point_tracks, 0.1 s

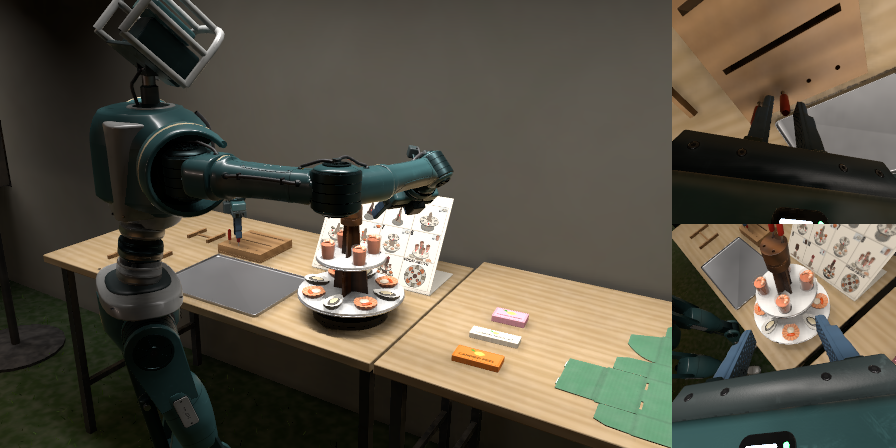R 131 -31 1443, -33 39 86, 90 -13 41, 75. L -336 31 2124, -1 95 31, 31 30 -90, 26. Base. Camera 1543, 0 -95 -32
0: (414.2, 187.2, 1.340)
1: (373.4, 212.3, 1.423)
2: (408.7, 207.3, 1.462)
10: (235.4, 198.4, 2.087)
11: (238.0, 234.2, 2.103)
12: (235.8, 230.0, 2.145)
base: (0.000, 0.000, 0.000)

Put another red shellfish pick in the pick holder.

0: (414.2, 187.2, 1.340)
1: (373.4, 212.4, 1.423)
2: (408.7, 207.3, 1.462)
10: (235.5, 199.8, 2.088)
11: (238.2, 235.6, 2.105)
12: (235.9, 231.4, 2.146)
base: (0.000, 0.000, -0.001)
